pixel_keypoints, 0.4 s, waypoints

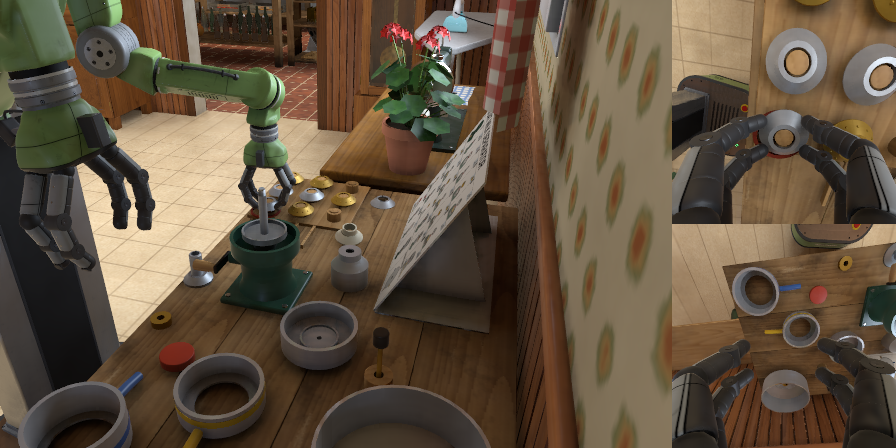R -256 14 595, 16 89 42, 37 -45 81, 72, tips 18 -44 147, 18 44 147, -18 44 147, -18 -44 147. L -154 -53 1231, -1 87 49, 99 8 -13, 35, tips 19 25 146, 18 -26 146, -18 -25 146, -18 26 146. Base. Camera 574, 1 -88 -48

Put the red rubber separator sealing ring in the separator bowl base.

R229360500235550497298489503t500500500i500500500m500500500r500500500 L430379492441455493424452492t499497500i500505499m500505499r500495499 B500500500
